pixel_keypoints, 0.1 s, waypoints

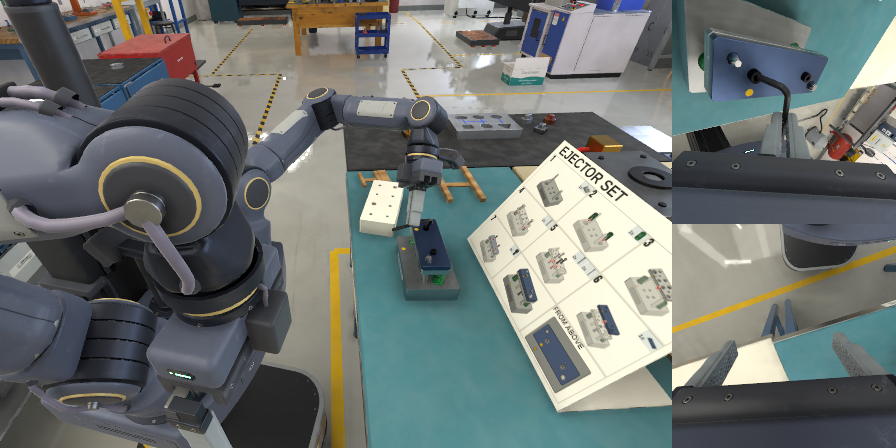R -80 142 323, 2 79 62, 22 -61 76, 110. L 162 -7 736, -15 99 -5, 21 -2 -98, 5. Base. Camera 589, -2 -79 -62

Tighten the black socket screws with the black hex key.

R384598499379844499438642500 L579413530576491512572493503 B500499500
